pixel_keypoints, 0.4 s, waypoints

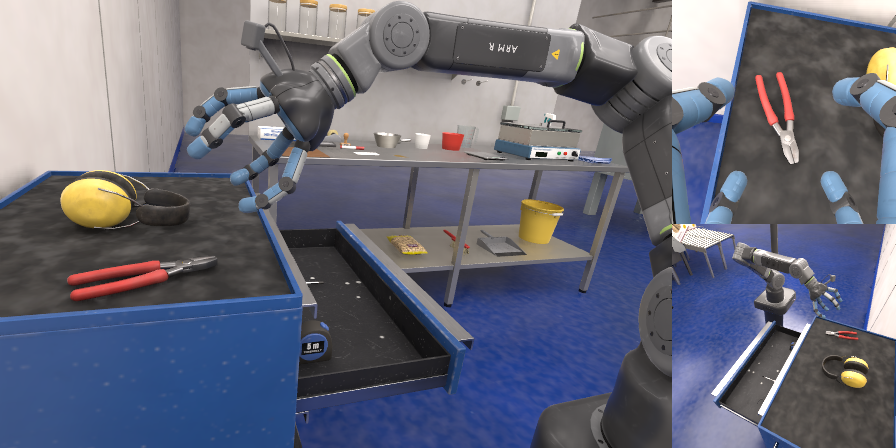R -136 -73 479, -80 59 1, 11 13 99, 102, tips 0 -60 147, 59 0 147, 0 59 147, -59 0 147. Camera 449, 8 -94 -32

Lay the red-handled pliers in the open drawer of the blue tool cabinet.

R355416530254502472299532466t500500500i500500500m500500500r500500500
